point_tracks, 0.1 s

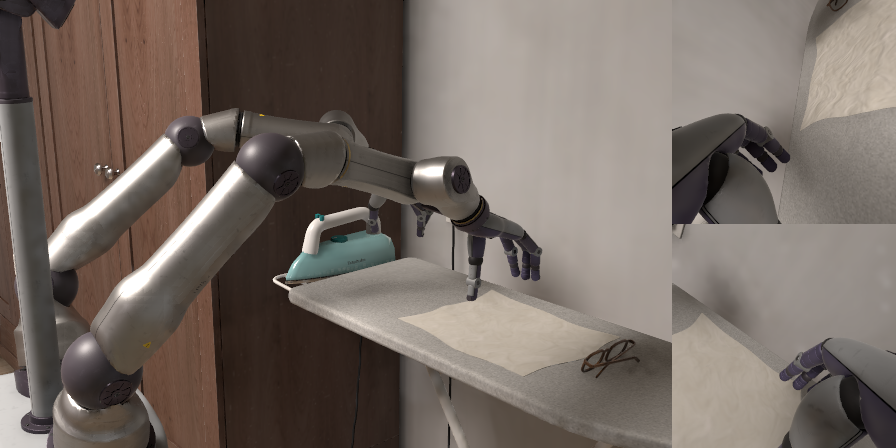R 279 99 1460, 12 93 33, 81 -29 51, 102, tips 17 -8 137, 28 110 138, 6 111 138, -17 111 134. L 131 7 1781, 7 82 57, -99 -3 16, 80, tips 16 -3 137, 27 -100 138, 6 -100 138, -16 -100 134. Camera 1488, -1 -97 -26
0: (491.8, 215.3, 1.420)
1: (470.5, 292.0, 1.429)
2: (520.5, 269.1, 1.491)
3: (0.017, -0.008, 0.137)
4: (0.028, 0.110, 0.138)
5: (0.006, 0.111, 0.138)
6: (-0.017, 0.111, 0.134)
10: (395.2, 178.0, 1.713)
11: (373.2, 225.7, 1.789)
12: (420.7, 227.0, 1.773)
13: (0.016, -0.003, 0.137)
14: (0.027, -0.100, 0.138)
15: (0.006, -0.100, 0.138)
16: (-0.016, -0.100, 0.134)

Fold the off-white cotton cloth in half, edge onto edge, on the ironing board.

0: (505.3, 224.3, 1.422)
1: (486.3, 300.8, 1.433)
2: (534.1, 276.6, 1.493)
3: (0.017, -0.007, 0.137)
4: (0.028, 0.111, 0.138)
5: (0.005, 0.110, 0.138)
6: (-0.017, 0.110, 0.134)
10: (404.7, 183.4, 1.701)
11: (382.3, 235.5, 1.765)
12: (432.1, 232.0, 1.760)
13: (0.016, -0.001, 0.137)
15: (0.005, -0.102, 0.138)
16: (-0.016, -0.101, 0.134)
